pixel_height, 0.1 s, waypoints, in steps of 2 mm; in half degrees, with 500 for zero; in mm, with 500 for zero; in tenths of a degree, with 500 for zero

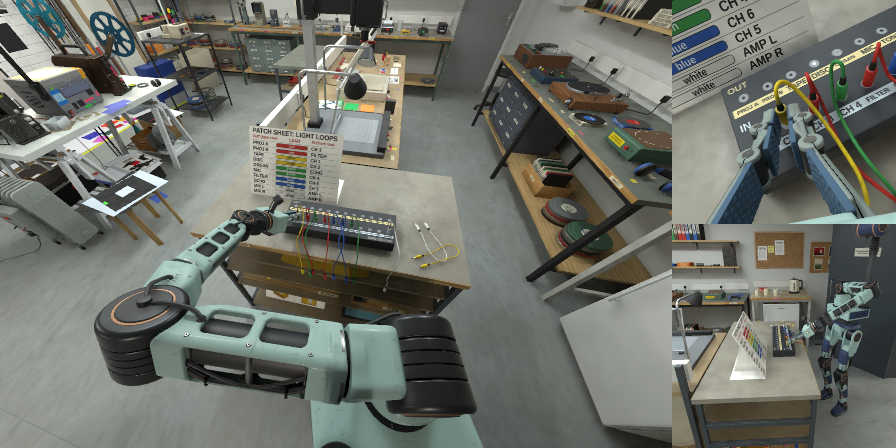R -159 644 593, 37 61 70, 89 -1 -46, 10. Base. Camera 1589, 0 76 65, 100 0 0

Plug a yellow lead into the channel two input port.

R295218462500500500490 B500500500
